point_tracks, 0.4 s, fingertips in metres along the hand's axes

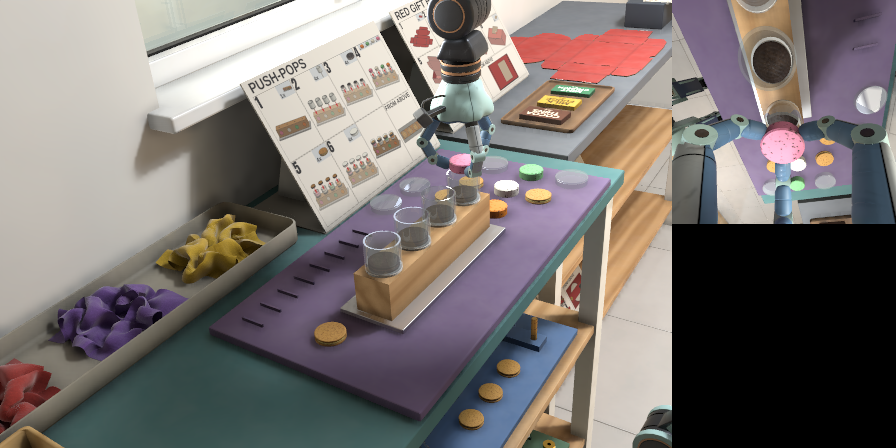R 204 -90 1177, 11 87 48, -22 -45 87, 39, tips 0 -29 134, 24 12 133, -24 12 133. Base. Camera 651, -10 -87 -48
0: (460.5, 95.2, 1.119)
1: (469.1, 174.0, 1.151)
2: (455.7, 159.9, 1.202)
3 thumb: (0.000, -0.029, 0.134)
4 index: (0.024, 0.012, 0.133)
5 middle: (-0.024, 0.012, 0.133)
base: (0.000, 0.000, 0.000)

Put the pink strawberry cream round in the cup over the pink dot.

0: (460.9, 99.8, 1.122)
1: (467.8, 176.4, 1.160)
2: (457.6, 165.7, 1.198)
3 thumb: (0.000, -0.023, 0.132)
4 index: (0.013, 0.008, 0.127)
5 middle: (-0.013, 0.008, 0.127)
